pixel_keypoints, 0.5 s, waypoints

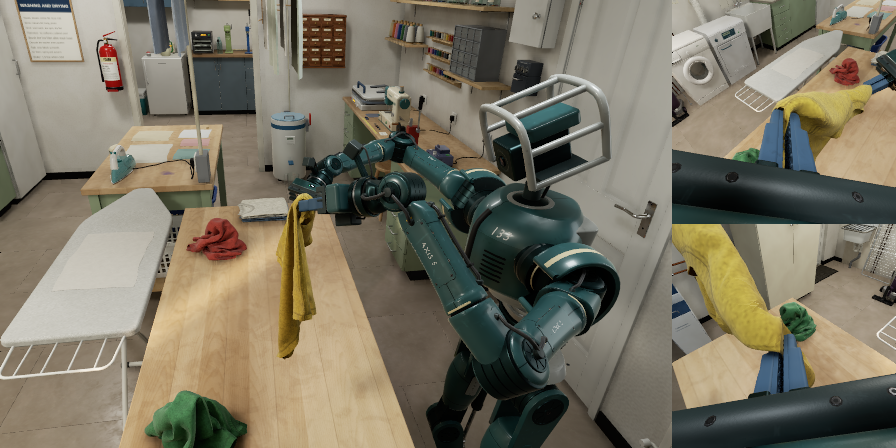R -110 -11 1177, -44 71 -56, -90 -33 28, 2. L -53 -34 865, -76 8 64, 64 -1 77, 5. Base. Camera 1790, 2 -89 -46

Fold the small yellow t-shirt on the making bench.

R479405484466461494461457489 L524486472485501488477500496 B500500500
